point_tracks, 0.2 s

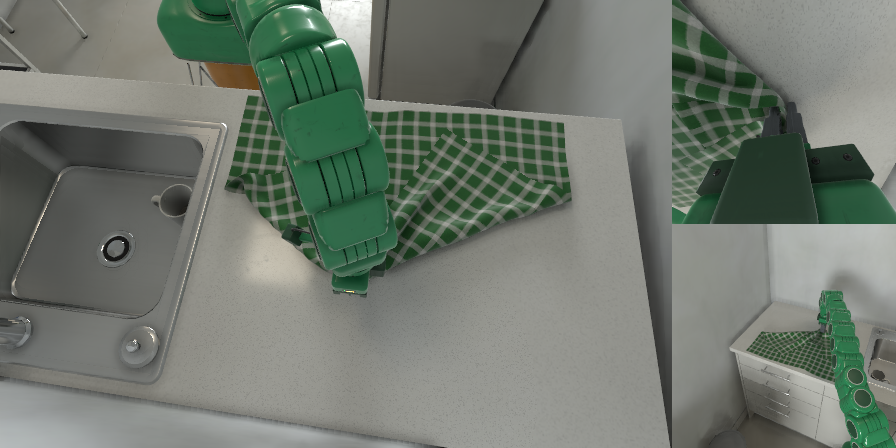R 31 90 634, 6 39 92, -14 91 -38, 12. Camera 1564, -5 -35 -93
0: (352.1, 253.8, 0.524)
1: (354.6, 267.5, 0.641)
2: (352.3, 286.0, 0.628)

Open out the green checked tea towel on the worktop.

0: (352.1, 253.9, 0.525)
1: (354.7, 266.6, 0.641)
2: (352.2, 287.1, 0.628)
